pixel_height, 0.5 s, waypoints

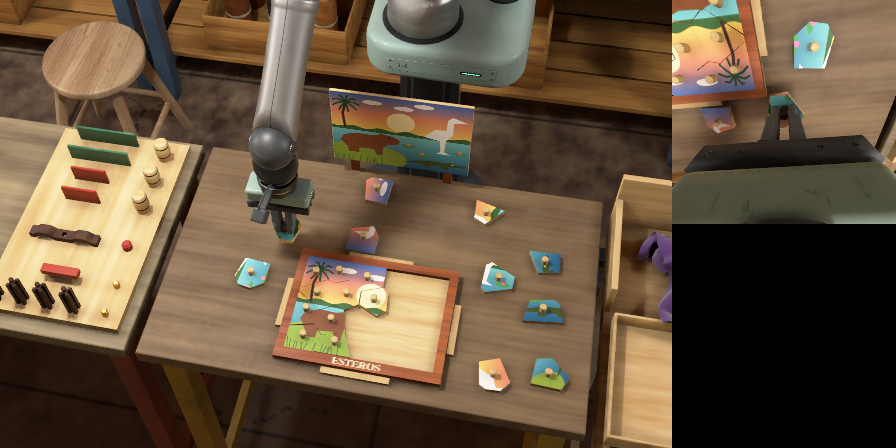R -162 1413 1003, 0 100 0, -98 0 22, 11. Base. Camera 1480, -4 81 58, 100 5 0

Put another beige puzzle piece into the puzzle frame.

R313258066500435500497 B500500500
